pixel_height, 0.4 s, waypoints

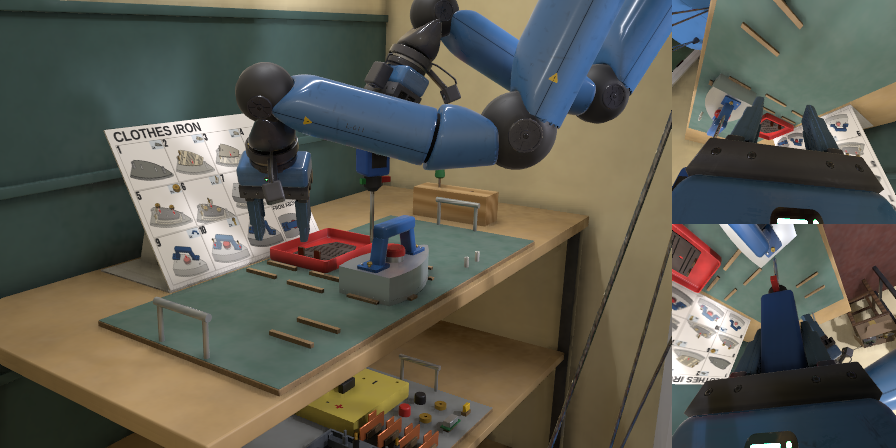R 48 160 1101, -46 86 -22, 43 0 -90, 46. L -77 274 1001, 5 91 42, -99 0 11, 55. Base. Camera 427, 0 26 97, 100 -1 0

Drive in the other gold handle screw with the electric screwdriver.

R366149254500500500490 L281228154 B500500500
